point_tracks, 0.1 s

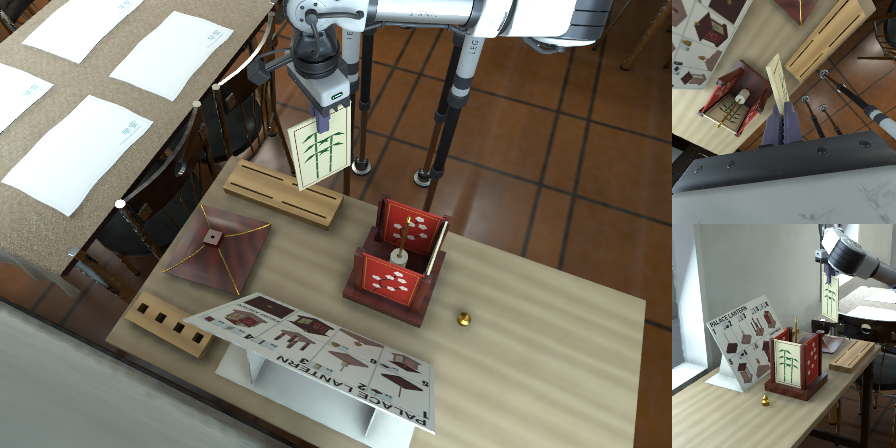R -26 -170 710, 2 48 88, -53 -74 42, 3. Base. Camera 929, -3 -48 -88
0: (315.1, 63.9, 0.605)
1: (323.3, 126.3, 0.705)
2: (316.2, 117.5, 0.715)
base: (0.000, 0.000, 0.000)

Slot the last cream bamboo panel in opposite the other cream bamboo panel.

0: (338.2, 66.5, 0.567)
1: (343.8, 130.9, 0.668)
2: (335.3, 123.8, 0.676)
